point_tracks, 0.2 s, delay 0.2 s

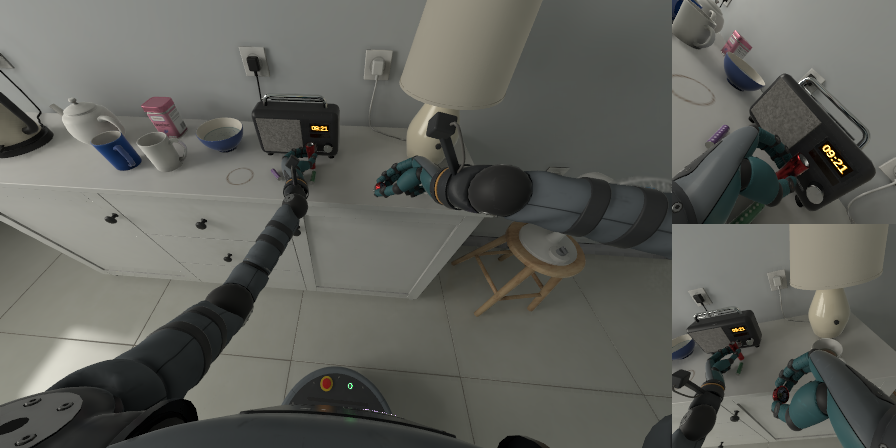R 97 -77 467, -68 23 70, 39 -69 61, 18, tips 15 30 124, 23 62 125, 6 63 125, -10 42 56, -22 41 51. L -82 -211 683, 54 -59 60, 84 42 -34, 16, tips 15 -31 124, 24 -62 125, 7 -62 125, -10 -43 56, -22 -42 51. Camera 467, 0 -61 -79
0: (439.3, 161.6, 0.383)
1: (379.1, 191.4, 0.455)
2: (384.0, 180.7, 0.478)
3: (0.015, 0.030, 0.124)
4: (0.023, 0.062, 0.125)
5: (0.006, 0.063, 0.125)
6: (-0.010, 0.042, 0.056)
7: (-0.022, 0.041, 0.051)
10: (281.5, 171.6, 0.611)
11: (313.1, 155.8, 0.677)
12: (303.6, 152.1, 0.690)
13: (0.015, -0.031, 0.124)
14: (0.024, -0.062, 0.125)
15: (0.007, -0.062, 0.125)
16: (-0.010, -0.043, 0.056)
17: (-0.022, -0.042, 0.051)

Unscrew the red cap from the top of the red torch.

0: (439.3, 161.5, 0.383)
1: (380.1, 189.2, 0.460)
2: (383.0, 182.6, 0.474)
3: (0.015, 0.042, 0.121)
4: (0.023, 0.057, 0.123)
5: (0.006, 0.056, 0.122)
6: (-0.011, 0.042, 0.056)
7: (-0.021, 0.041, 0.051)
10: (281.5, 171.6, 0.611)
11: (314.3, 156.3, 0.676)
12: (302.3, 151.6, 0.691)
13: (0.015, -0.025, 0.124)
14: (0.024, -0.068, 0.125)
15: (0.007, -0.067, 0.125)
16: (-0.010, -0.043, 0.055)
